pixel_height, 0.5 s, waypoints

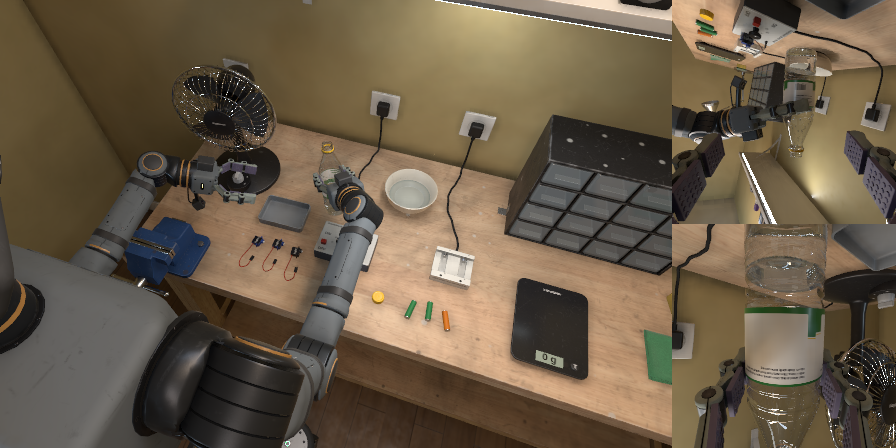R -11 795 702, -31 43 85, -93 4 -36, 58. L -189 767 649, 96 28 5, -12 23 97, 106. Camera 971, 0 82 57, 100 0 0

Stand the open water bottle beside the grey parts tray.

R313173173516480512491 L300189130528491491500
